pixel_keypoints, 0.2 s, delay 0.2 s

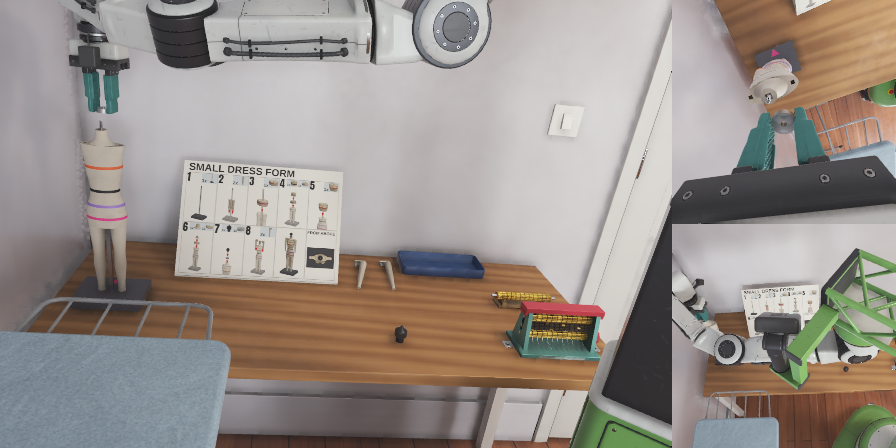R -458 -233 1039, -10 92 39, 99 13 -6, 26. Base. Camera 683, 10 -92 -38

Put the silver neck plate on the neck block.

R256234504256328503265330505
